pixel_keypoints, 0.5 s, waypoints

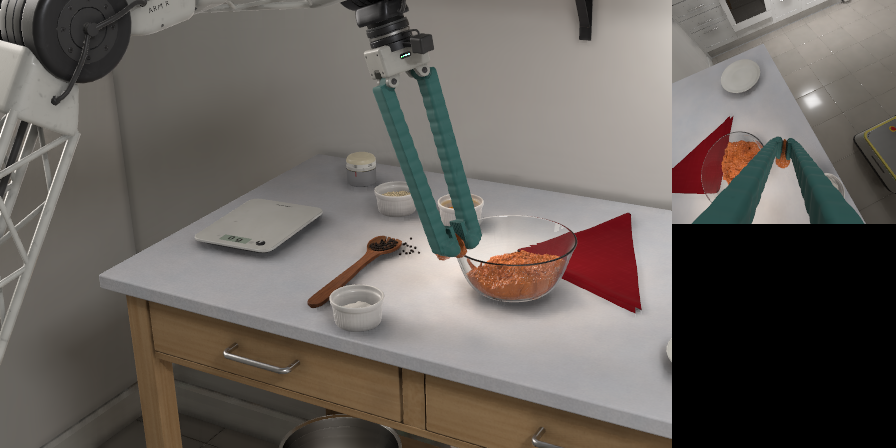R 180 20 1699, 32 93 18, -87 36 -33, 8. Camera 830, -5 -92 -38

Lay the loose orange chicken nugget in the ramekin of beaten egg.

R545360592594441583583455578
